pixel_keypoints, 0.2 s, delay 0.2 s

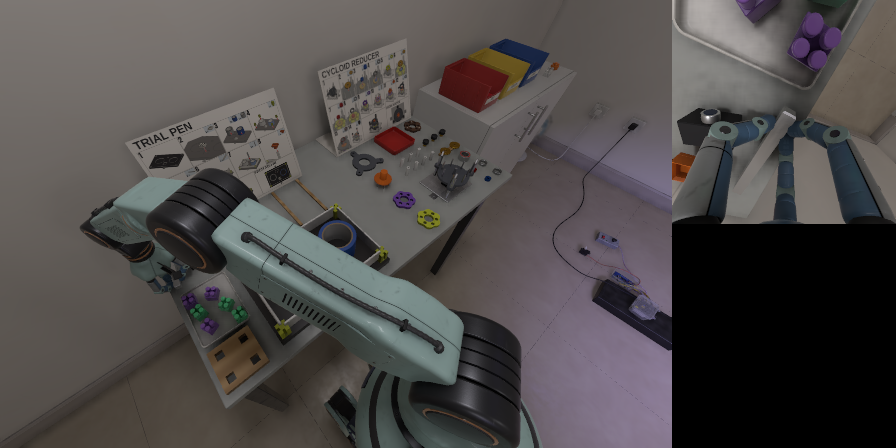R -440 153 753, 0 60 80, -85 43 -31, 12, tips 0 -19 146, 7 8 143, -9 8 143. Base. Camera 710, 0 -60 -80

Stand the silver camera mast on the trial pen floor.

R312549495340579493332584498t500511494i493492495m508493495 B500500500
